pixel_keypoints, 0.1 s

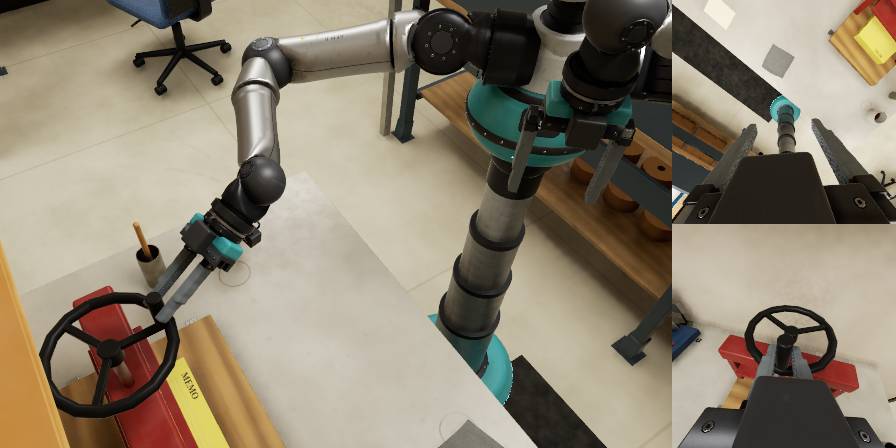R -249 117 830, -63 78 0, -69 -56 47, 22. L 263 -45 714, 0 64 77, -97 -17 14, 80. Camera 1988, 0 -64 -77

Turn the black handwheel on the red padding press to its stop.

R378525498332635500318611497 L746327500
